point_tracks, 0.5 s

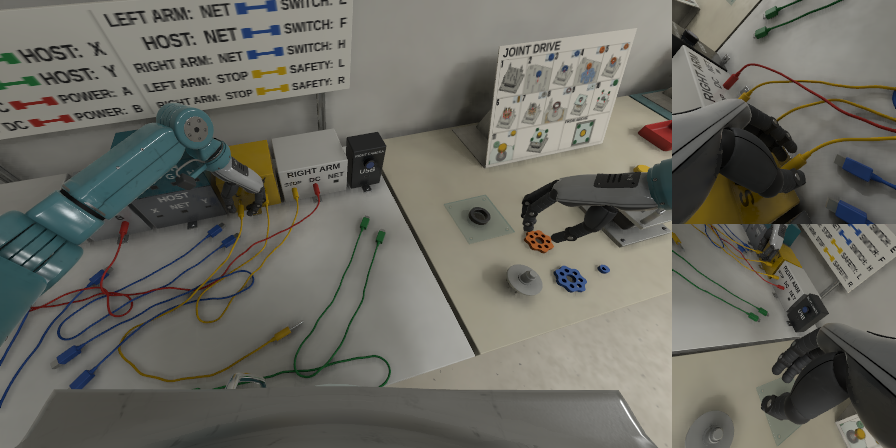R 356 8 450, 0 57 82, -77 -53 37, 28, tips 16 26 125, 24 68 125, 6 69 125. L -222 -37 626, -33 62 71, -90 2 -43, 22, tips 15 -28 125, 24 -64 126, 6 -65 125. Base. Head 0 55. Camera 547, 0 -57 -82
0: (603.1, 177.6, 0.351)
1: (559.5, 235.4, 0.441)
2: (529.9, 220.4, 0.459)
3: (0.016, 0.026, 0.125)
4: (0.024, 0.068, 0.125)
5: (0.006, 0.069, 0.125)
10: (245.7, 168.9, 0.540)
11: (231.6, 207.5, 0.617)
12: (250.2, 207.6, 0.635)
13: (0.015, -0.028, 0.125)
14: (0.024, -0.064, 0.126)
15: (0.006, -0.065, 0.125)
base: (0.000, 0.000, 0.000)
head: (0.001, 0.965)

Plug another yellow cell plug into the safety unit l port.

0: (603.2, 177.4, 0.351)
1: (559.5, 235.2, 0.441)
2: (529.9, 220.2, 0.459)
3: (0.016, 0.025, 0.124)
5: (0.007, 0.069, 0.125)
10: (246.1, 174.0, 0.539)
11: (232.4, 209.8, 0.620)
12: (250.0, 210.1, 0.637)
13: (0.015, -0.030, 0.124)
14: (0.024, -0.061, 0.126)
15: (0.007, -0.063, 0.125)
